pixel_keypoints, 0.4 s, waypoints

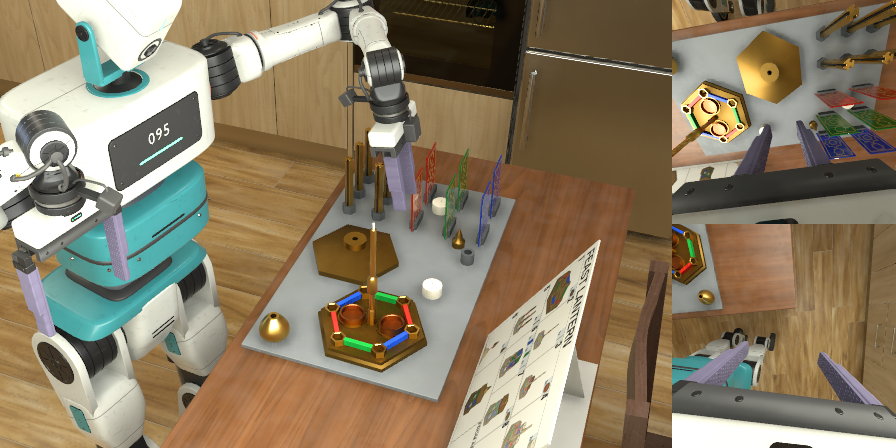R -352 103 1235, 1 79 61, -57 50 -65, 128. L 127 -53 1629, 18 82 54, 37 -56 74, 46. Base. Camera 1997, -1 -79 -61

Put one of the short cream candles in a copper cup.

R234508500 L596310561607379559598404561 B500500500
